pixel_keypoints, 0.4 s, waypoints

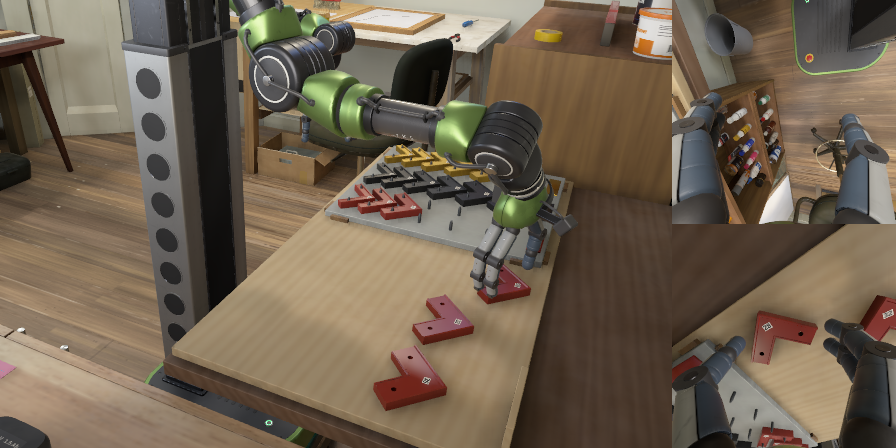R 258 72 878, -3 88 48, -77 28 -57, 87, tips 0 -53 146, 12 52 147, -12 52 147. L -22 -218 1452, 16 94 29, -77 -7 63, 126, tips 0 75 145, 12 -74 147, -12 -74 147. Base. Camera 1420, 3 -88 -48

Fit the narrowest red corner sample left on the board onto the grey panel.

R681483514689570513644606512t500500500i500500500m500500500 L482294500469369500513366500 B500500500
